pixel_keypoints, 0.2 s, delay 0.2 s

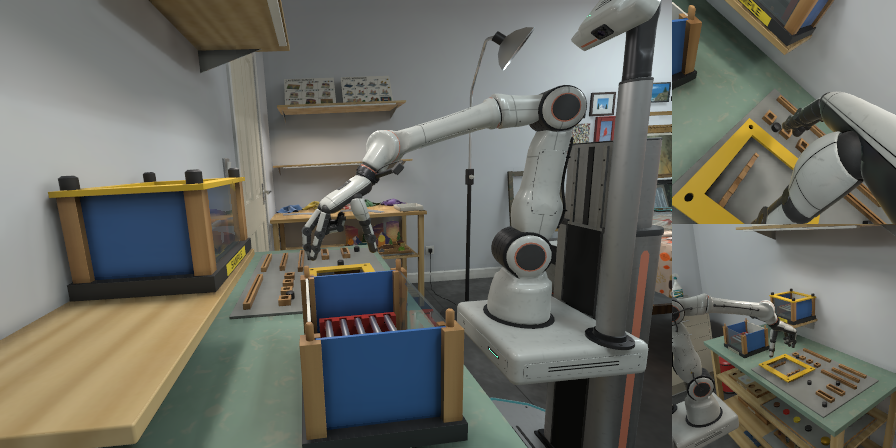R 17 66 867, 5 98 17, -97 8 -21, 136, tips 22 -15 175, 33 147 178, 9 149 178, -14 57 94, -30 55 85. Base. Camera 342, -5 -98 -18

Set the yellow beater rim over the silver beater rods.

R504489541534551530477558554t500501501i500501500m500500500r500500500l500500500 B500500500
